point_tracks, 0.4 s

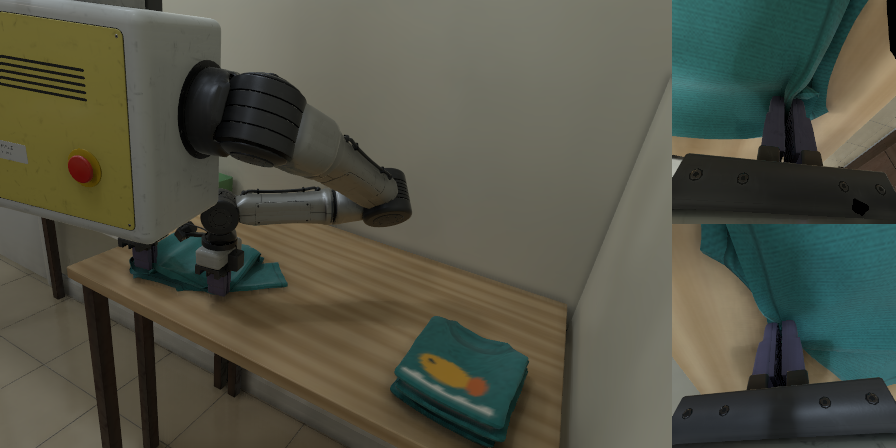R -245 133 923, -12 91 40, 29 -35 89, 3. L -417 82 966, -12 91 40, -29 35 -89, 5. Base. Camera 533, 12 -91 -40
0: (218.8, 234.8, 0.876)
1: (215.0, 289.0, 0.913)
2: (220.7, 283.8, 0.933)
10: (141.7, 209.8, 0.918)
11: (140.8, 262.6, 0.955)
12: (148.4, 257.8, 0.977)
base: (0.000, 0.000, 0.000)

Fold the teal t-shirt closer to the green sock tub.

0: (219.8, 235.3, 0.881)
1: (216.0, 289.4, 0.917)
2: (222.0, 283.8, 0.939)
10: (142.8, 209.4, 0.921)
11: (141.7, 262.2, 0.957)
12: (149.5, 257.2, 0.980)
